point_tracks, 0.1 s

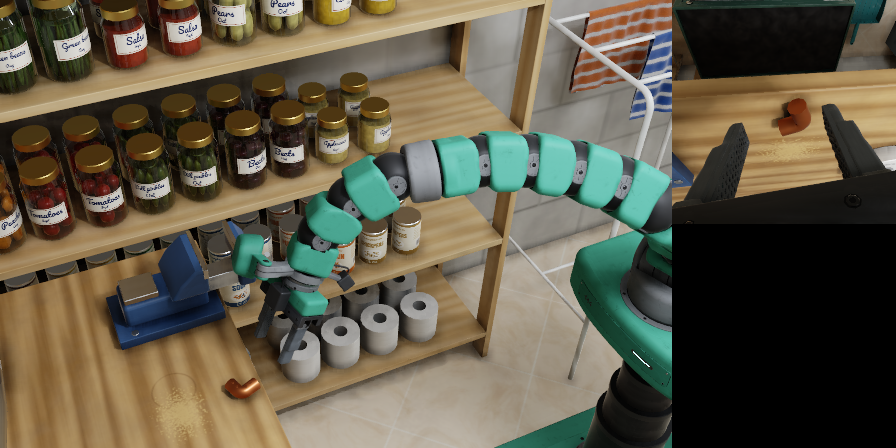R -103 196 1347, -37 86 36, 60 51 -61, 60. Camera 1101, 0 -75 -66
0: (298.0, 281.6, 1.303)
1: (259.3, 327.8, 1.371)
2: (286.4, 357.1, 1.322)

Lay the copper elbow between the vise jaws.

0: (280.9, 289.6, 1.288)
1: (244.7, 335.7, 1.360)
2: (275.1, 366.1, 1.311)
